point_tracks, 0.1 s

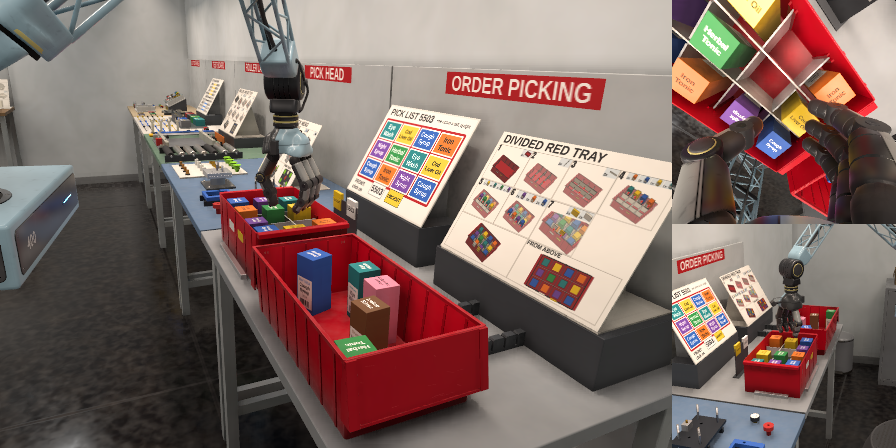R -118 -60 1201, -1 95 31, 92 12 -37, 57, tips 0 -41 176, 30 39 178, 0 40 179, -30 39 178. Base. Camera 508, 2 -95 -31
0: (285.7, 149.8, 1.164)
1: (273.0, 197.0, 1.215)
2: (301.0, 200.3, 1.186)
3: (0.000, -0.041, 0.176)
4: (0.030, 0.039, 0.178)
5: (0.000, 0.040, 0.179)
6: (-0.030, 0.039, 0.178)
base: (0.000, 0.000, 0.000)

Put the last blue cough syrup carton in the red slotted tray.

0: (292.9, 153.9, 1.106)
1: (277.0, 204.3, 1.147)
2: (310.2, 205.7, 1.140)
4: (0.030, 0.040, 0.178)
